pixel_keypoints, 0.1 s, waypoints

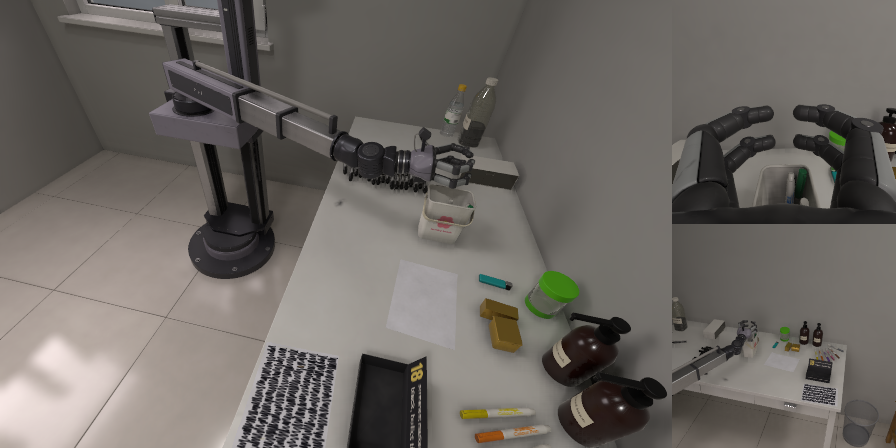R 331 -141 735, 98 9 -20, -21 65 -73, 18, tips 18 -17 131, 18 17 130, -18 18 131, -18 -18 131. Camera 606, 7 -73 -67

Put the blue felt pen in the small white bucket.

R557391543604383564606406524t500479510i500524512m500523512r500477512
